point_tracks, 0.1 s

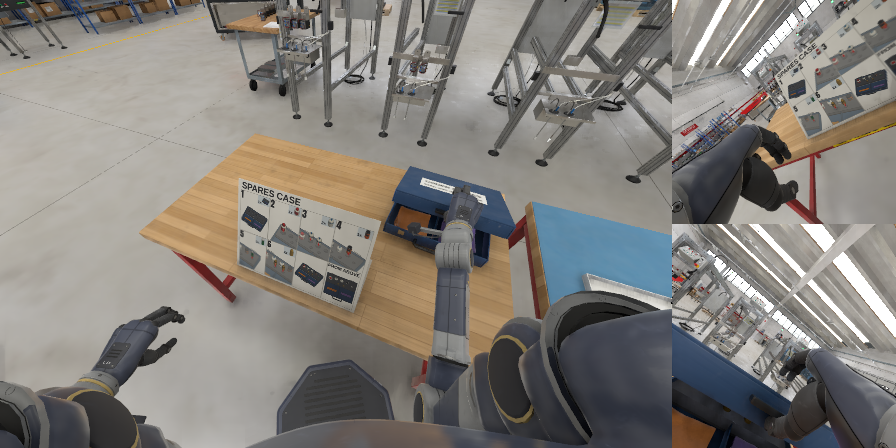R 352 -55 676, 33 -9 94, 31 -93 -20, 60, tips 15 9 125, 23 84 125, 6 84 125, -10 40 66, -21 39 60. L -369 244 510, 3 23 97, -7 97 -22, 31, tips 15 -24 124, 23 -69 125, 7 -70 125, -10 -40 66, -21 -39 59. Base. Head -8 52. Camera 690, 0 -62 -79
0: (459.7, 205.6, 0.563)
1: (446.4, 217.3, 0.684)
2: (457.5, 192.0, 0.667)
3: (0.015, 0.009, 0.125)
4: (0.023, 0.084, 0.125)
5: (0.006, 0.084, 0.125)
6: (-0.010, 0.040, 0.066)
7: (-0.021, 0.039, 0.060)
10: (122.5, 346.6, 0.393)
11: (170.2, 342.3, 0.504)
12: (175.4, 318.3, 0.516)
13: (0.015, -0.024, 0.124)
14: (0.023, -0.069, 0.125)
15: (0.007, -0.070, 0.125)
16: (-0.010, -0.040, 0.066)
17: (-0.021, -0.039, 0.059)
base: (0.000, 0.000, 0.000)
head: (-0.139, 0.907)

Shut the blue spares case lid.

0: (458.5, 207.5, 0.566)
1: (445.8, 218.2, 0.686)
2: (456.3, 194.1, 0.670)
3: (0.015, 0.012, 0.125)
6: (-0.010, 0.041, 0.066)
7: (-0.021, 0.039, 0.059)
10: (122.7, 346.4, 0.393)
11: (170.3, 342.2, 0.504)
12: (175.5, 318.1, 0.516)
16: (-0.010, -0.040, 0.065)
17: (-0.022, -0.040, 0.059)
head: (-0.141, 0.906)
